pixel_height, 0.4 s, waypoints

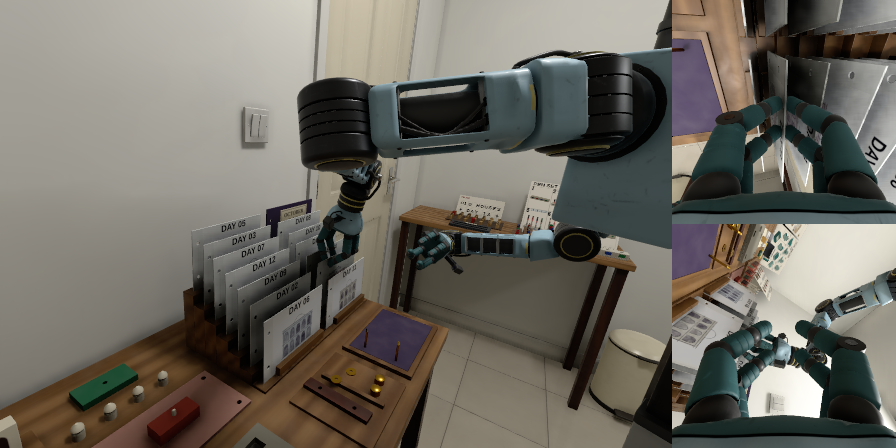R 236 277 750, -62 -10 -77, 49 -82 -29, 23, tips 19 -20 131, 19 19 131, -19 19 131, -19 -19 131. L 16 295 716, -21 97 12, -83 -24 50, 0, tips 19 7 131, 19 -9 131, -19 -9 131, -19 6 131. Base. Camera 454, 2 28 96, 100 -8 0

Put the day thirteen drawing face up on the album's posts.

R420252176500500499501t500500500i500500500m500500500r500499500 L334227234488500480500t500469477i500543462m500543462r500460463 B500500500
